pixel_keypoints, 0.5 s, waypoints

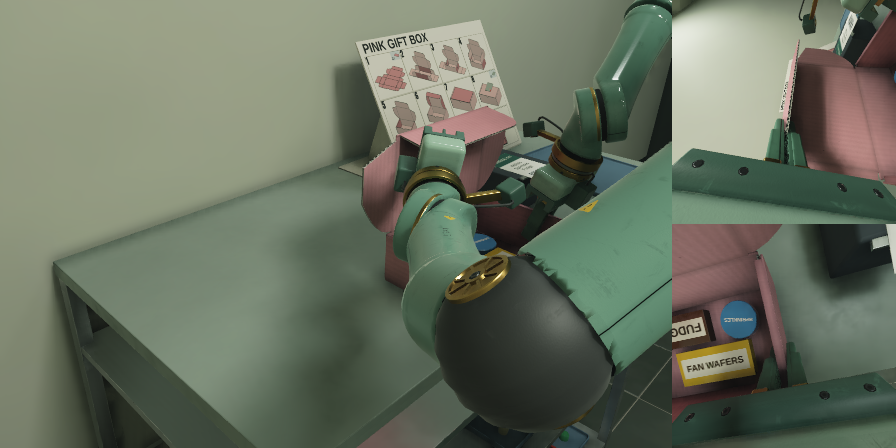R 308 9 934, -22 75 63, 72 -31 62, 9. L 127 -104 781, 12 -54 83, -13 82 56, 2. Base. Camera 1290, 1 -89 -45

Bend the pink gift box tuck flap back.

R730415500692511504699504498 L597448500591406510598354491
